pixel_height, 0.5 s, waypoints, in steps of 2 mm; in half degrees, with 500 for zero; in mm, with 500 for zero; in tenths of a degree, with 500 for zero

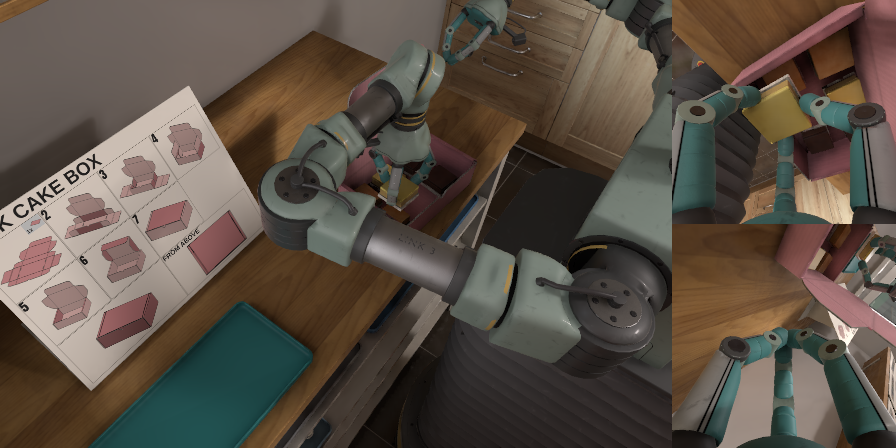R 257 672 989, -60 58 -55, -43 -81 -39, 0, tips 0 -3 146, 2 7 147, -8 4 146. L 116 710 655, 0 100 -1, -72 0 69, 47, tips 0 25 146, 31 -15 147, -31 -15 147. Base. Camera 1686, 1 78 62, 100 -1 0

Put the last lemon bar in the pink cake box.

R452057507500500500533t500523484i472479473m529484475 L416175473501497500485t500498499i488502497m511502497 B500500500
